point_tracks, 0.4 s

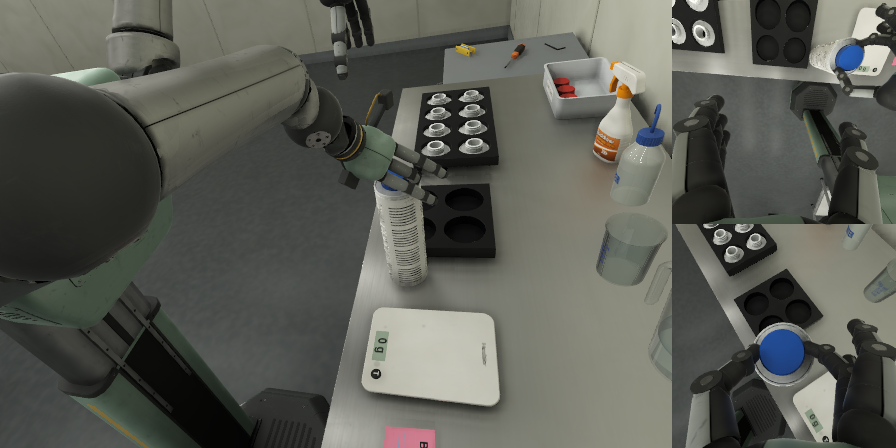R 104 -86 684, 58 21 79, 72 32 -61, 45, tips 0 -34 144, 23 77 145, 0 28 146, -23 78 145. L 27 -304 702, 20 74 64, -22 67 -71, 126, tips 0 76 145, 23 -74 147, 0 -74 147, -23 -74 147. Camera 654, -20 -74 -64
0: (358.5, 148.6, 0.589)
1: (380.2, 168.9, 0.704)
2: (410.8, 178.0, 0.664)
3: (0.000, -0.034, 0.144)
4: (0.023, 0.077, 0.145)
5: (0.000, 0.028, 0.146)
6: (-0.023, 0.078, 0.145)
10: (336.6, -24.9, 0.626)
11: (341.5, 68.2, 0.650)
12: (357.2, 38.3, 0.754)
13: (0.000, 0.076, 0.145)
14: (0.023, -0.074, 0.147)
15: (0.000, -0.074, 0.147)
16: (-0.023, -0.074, 0.147)

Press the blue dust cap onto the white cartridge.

0: (358.2, 146.4, 0.588)
1: (383.2, 168.4, 0.698)
2: (407.0, 175.3, 0.667)
3: (0.000, -0.001, 0.132)
5: (0.000, -0.020, 0.120)
10: (336.6, -25.1, 0.625)
11: (341.5, 68.0, 0.650)
12: (357.2, 38.2, 0.754)
